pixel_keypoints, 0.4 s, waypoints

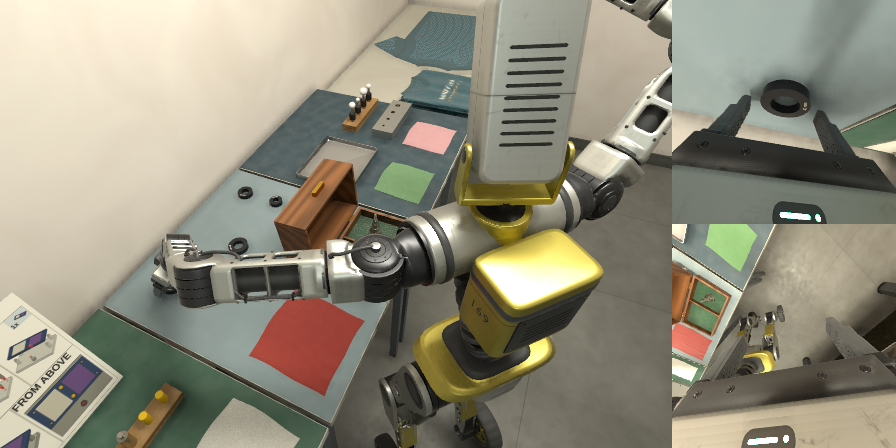R 438 -363 904, 6 68 73, 93 -31 21, 110. L -456 151 1109, -41 47 78, -38 69 -61, 88. Base. Camera 910, -6 -68 -73

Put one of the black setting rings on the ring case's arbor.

R710171500 L339559507323607506347561506 B500500500
